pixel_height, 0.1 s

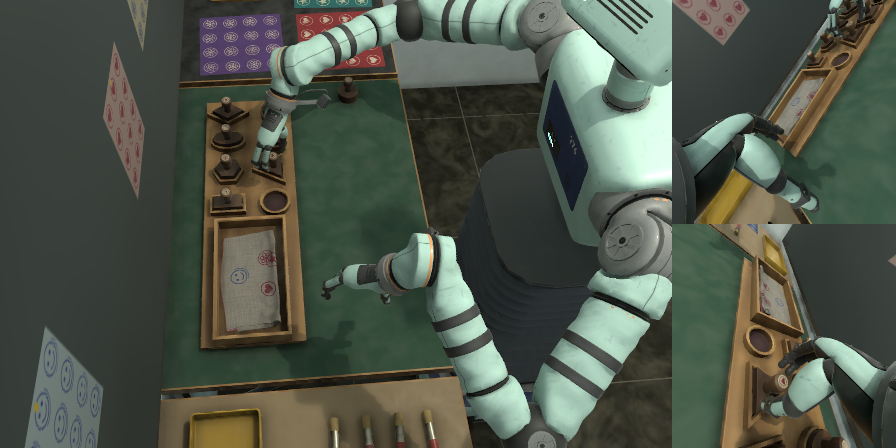R -100 1033 810, 0 100 0, -54 0 -84, 44, tips 13 11 104, 18 67 105, 3 67 105. L 67 958 458, 0 100 0, 99 0 -17, 81, tips 13 10 103, 18 -89 104, 3 -90 106. Base. Camera 1095, 3 85 53, 100 -3 0

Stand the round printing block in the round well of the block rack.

R272157063500500500502t500500500i500501501m500501500 L357294137t500500501i500500500m500500500 B500500500
